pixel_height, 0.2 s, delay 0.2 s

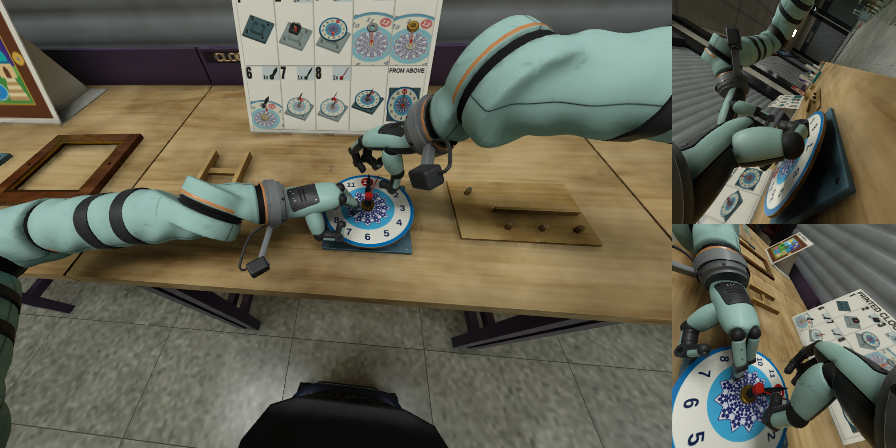R 49 265 261, -7 100 2, -67 -6 74, 19, tips 14 17 90, 14 61 91, 6 37 62. L 9 305 228, 49 81 32, -82 56 -15, 0, tips 46 -40 57, 17 -48 103, 5 -34 53. Base. Camera 341, -3 83 55, 100 4 0

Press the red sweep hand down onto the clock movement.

R370177073497474502500t500500500i500500500m500500499 L347206050500500500500t500500500i501492502m500500500 B500500500
